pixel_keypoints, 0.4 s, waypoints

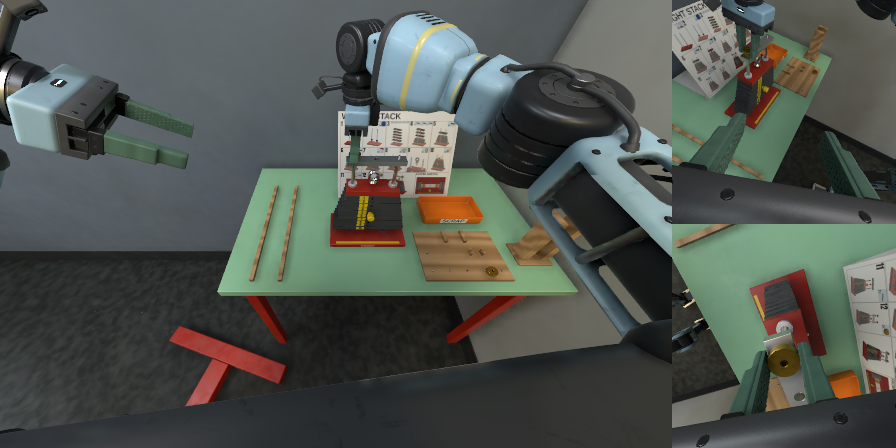R 45 -170 545, 0 66 75, 10 -74 66, 29. L -212 -112 304, 80 16 58, 31 72 -62, 74. Base. Head -7 49. Camera 587, 0 -66 -75

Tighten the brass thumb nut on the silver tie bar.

R521316498517398518518392482 L208314502 B500500500
